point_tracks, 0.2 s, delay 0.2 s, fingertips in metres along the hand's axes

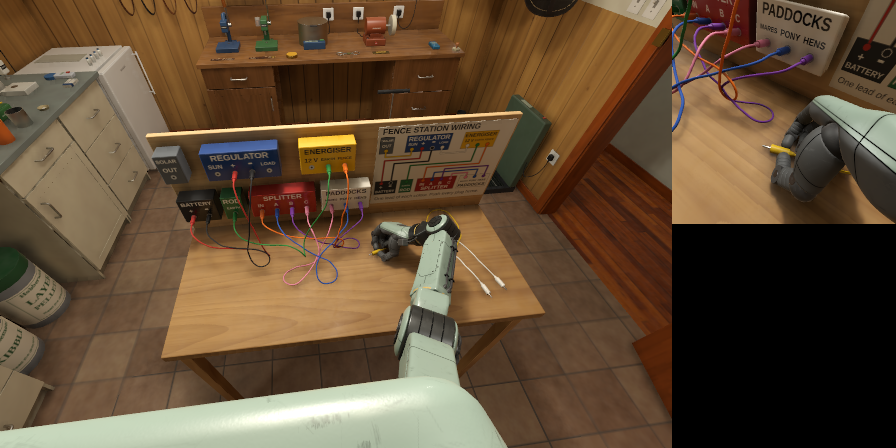R 138 96 999, -38 71 59, -35 -70 62, 0, tips 23 40 127, 25 67 129, 8 52 86, -13 48 76. Base. Head 83 48. Camera 804, 0 -67 -74
0: (394.1, 226.3, 0.928)
1: (377.6, 254.0, 0.993)
2: (375.0, 249.4, 1.005)
3 thumb: (0.023, 0.040, 0.127)
4 index: (0.025, 0.067, 0.129)
5 middle: (0.008, 0.052, 0.086)
6 ring: (-0.013, 0.048, 0.076)
base: (0.000, 0.000, 0.000)
head: (1.452, 0.839)

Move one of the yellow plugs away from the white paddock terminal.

0: (394.9, 223.2, 0.917)
1: (378.1, 251.4, 0.981)
2: (375.5, 246.9, 0.994)
3 thumb: (0.023, 0.043, 0.128)
4 index: (0.025, 0.065, 0.130)
5 middle: (0.008, 0.052, 0.079)
6 ring: (-0.013, 0.049, 0.071)
